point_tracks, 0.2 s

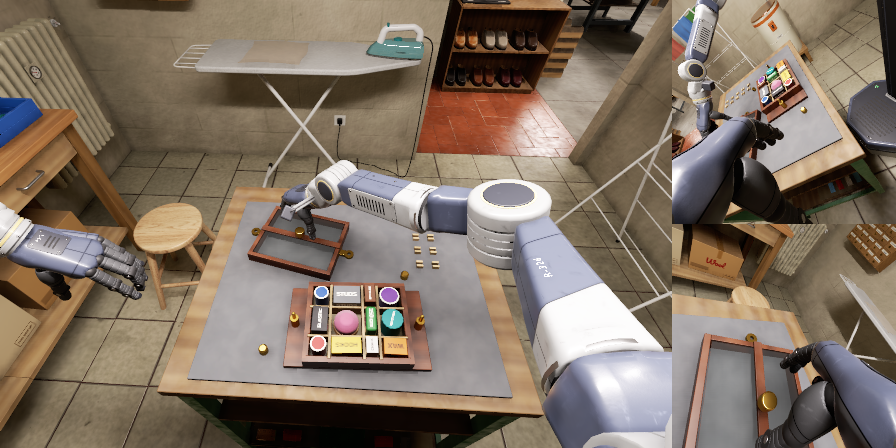R -93 -3 818, -4 65 76, -68 -58 45, 86, tips 15 -5 125, 23 95 127, 6 97 125, -10 40 66, -21 39 59. L -397 116 549, 0 67 74, -100 4 -4, 96, tips 15 12 123, 21 -106 124, 4 -106 125, -13 -107 122, -28 -104 102. Base. Camera 697, 0 -67 -74
0: (295.7, 186.9, 0.726)
1: (311.7, 234.3, 0.794)
2: (285.2, 210.0, 0.841)
3: (0.015, -0.005, 0.125)
4: (0.023, 0.095, 0.127)
5: (0.006, 0.097, 0.125)
6: (-0.010, 0.040, 0.066)
7: (-0.021, 0.039, 0.059)
10: (53.9, 248.1, 0.460)
11: (63.9, 293.6, 0.547)
12: (134.7, 290.0, 0.551)
13: (0.015, 0.012, 0.123)
14: (0.021, -0.106, 0.124)
15: (0.004, -0.106, 0.125)
16: (-0.013, -0.107, 0.122)
17: (-0.028, -0.104, 0.102)
base: (0.000, 0.000, 0.000)

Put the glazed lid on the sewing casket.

0: (295.7, 188.9, 0.729)
1: (309.4, 233.7, 0.801)
2: (287.5, 213.4, 0.841)
3: (0.015, 0.007, 0.124)
4: (0.023, 0.088, 0.125)
5: (0.006, 0.085, 0.125)
10: (54.0, 248.1, 0.460)
11: (64.0, 293.6, 0.547)
12: (134.7, 290.0, 0.551)
